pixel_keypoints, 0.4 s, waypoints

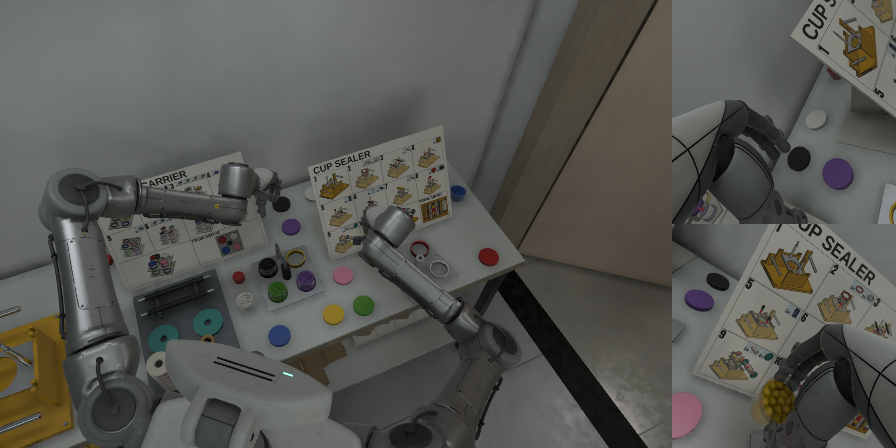R 99 40 1289, 1 59 81, -19 -79 58, 44, tips 14 20 134, 26 79 135, 7 80 135, -11 47 60. L -186 -61 1313, 0 59 81, -27 78 -57, 65, tips 12 -10 134, 25 -91 135, 7 -91 135, -11 -43 71. Base. Camera 1203, -1 -59 -81

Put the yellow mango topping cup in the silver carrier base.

R477482510480532512478510506t501512498i499494499m500494498r500500500 L430395503429454506441425500t500500500i500500500m500500500r500500499 B500500500
